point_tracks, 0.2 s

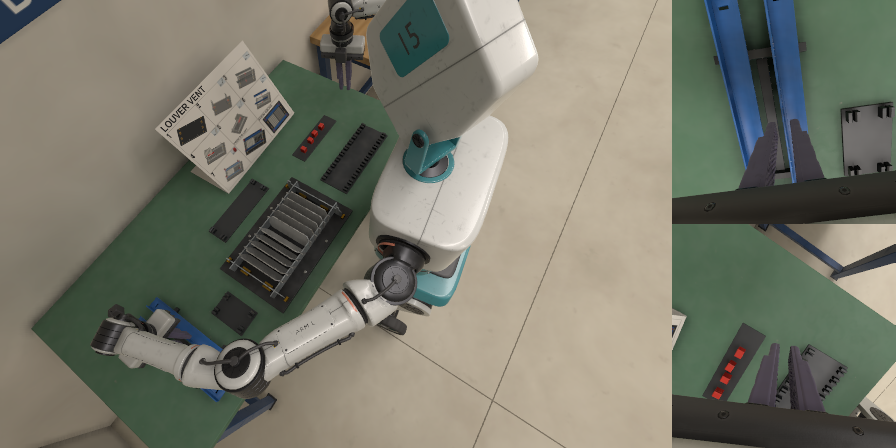R 31 -481 1038, 8 38 92, 98 13 -14, 13. L -435 328 850, 7 39 92, 54 -79 29, 18. Base. Camera 929, -7 -38 -92
0: (342.1, 52.5, 0.927)
1: (339.4, 83.5, 1.040)
2: (348.9, 84.1, 1.036)
10: (155.0, 337.3, 0.739)
11: (185.9, 332.8, 0.855)
12: (176.5, 345.0, 0.844)
base: (0.000, 0.000, 0.000)

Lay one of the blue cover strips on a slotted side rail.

0: (342.1, 52.5, 0.927)
1: (339.3, 83.5, 1.040)
2: (348.8, 84.1, 1.036)
10: (157.2, 337.0, 0.748)
11: (187.5, 332.6, 0.864)
12: (178.3, 344.6, 0.853)
